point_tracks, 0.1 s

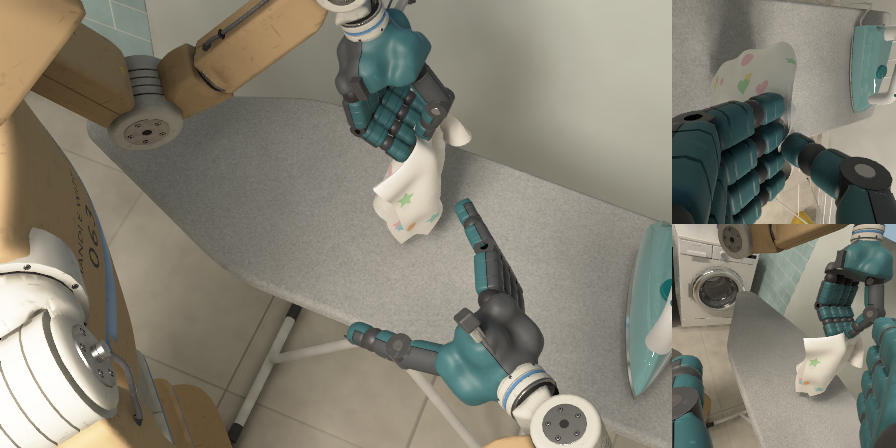R 105 74 1168, -50 -54 68, 76 -65 4, 156, tips 0 -96 181, 43 93 184, 14 93 184, -14 93 184, -43 93 184. L 111 -138 1363, 40 62 68, 83 7 -55, 0, tips 0 11 178, 43 -10 183, 14 -10 183, -14 -10 183, -43 -10 183. Camera 2240, 5 -51 -86
0: (484.2, 348.1, 1.086)
1: (367.6, 333.9, 1.165)
2: (479.4, 236.5, 1.171)
3: (0.000, -0.096, 0.181)
4: (0.043, 0.093, 0.184)
5: (0.014, 0.093, 0.184)
6: (-0.014, 0.093, 0.184)
7: (-0.043, 0.093, 0.184)
10: (383.9, 60.3, 1.281)
11: (421.6, 123.9, 1.357)
12: (409.0, 123.6, 1.368)
13: (0.000, 0.011, 0.178)
14: (0.043, -0.010, 0.183)
15: (0.014, -0.010, 0.183)
16: (-0.014, -0.010, 0.183)
17: (-0.043, -0.010, 0.183)

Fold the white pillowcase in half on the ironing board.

0: (484.9, 348.6, 1.086)
1: (368.2, 334.2, 1.165)
2: (480.1, 236.9, 1.171)
10: (390.0, 71.3, 1.290)
11: (430.9, 133.5, 1.362)
12: (418.2, 133.6, 1.374)
13: (0.000, 0.007, 0.176)
14: (0.043, -0.008, 0.182)
15: (0.014, -0.008, 0.182)
16: (-0.014, -0.008, 0.182)
17: (-0.043, -0.008, 0.182)
